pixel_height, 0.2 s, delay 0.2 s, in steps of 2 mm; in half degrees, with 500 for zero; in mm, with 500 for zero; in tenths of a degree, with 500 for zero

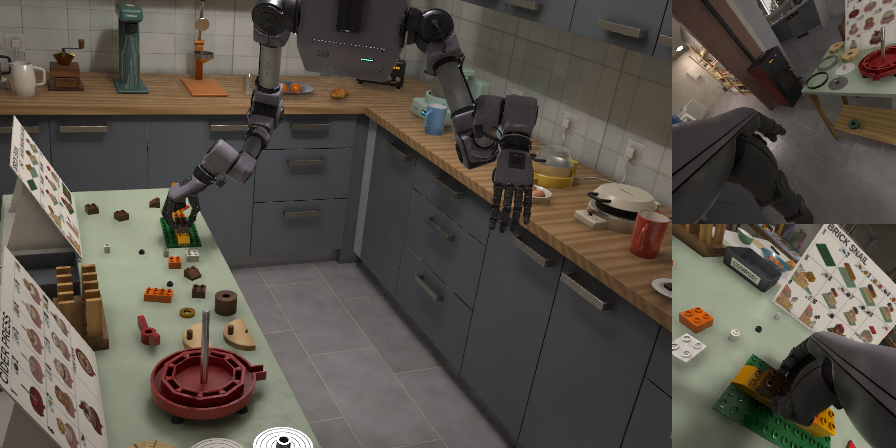R -346 844 1831, 0 100 0, -95 0 -30, 25, tips 14 27 124, 22 67 125, 5 67 125, -12 42 56, -28 39 51. L 398 551 1388, 0 100 0, 17 0 99, 96, tips 15 12 123, 26 -105 124, 5 -106 125, -16 -106 122, -40 -102 103. Base. Camera 1730, 4 40 92, 99 -10 0

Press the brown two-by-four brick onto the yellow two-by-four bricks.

R181228434500500500485t506539482i498479492m500481492r500499500l500500501 L496213589 B500500500
